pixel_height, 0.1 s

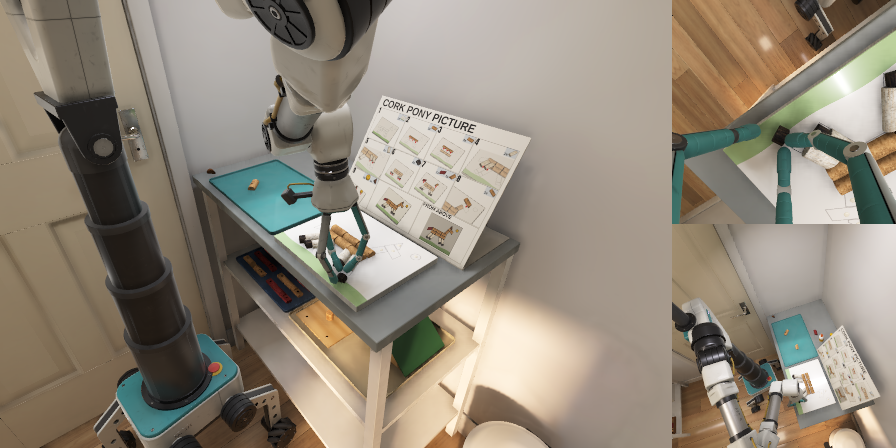R 13 488 588, 10 99 -5, 46 0 89, 21, tips 0 -35 199, 9 3 201, -6 3 200. Base. Camera 532, 0 55 84, 100 0 0

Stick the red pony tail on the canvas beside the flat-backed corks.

R336275047505500509501t500498500i498500499m501499499 B500500500
